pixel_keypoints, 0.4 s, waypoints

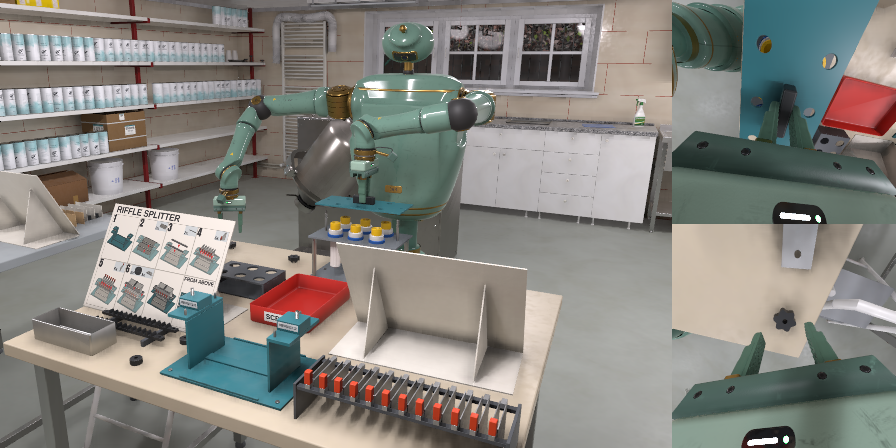R -383 19 2085, -1 96 27, -100 1 -7, 56. L 87 -80 1761, -1 96 27, -44 24 -87, 16. Base. Camera 663, 1 -96 -27

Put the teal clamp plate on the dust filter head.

R393459500 L526410504523469508525466500
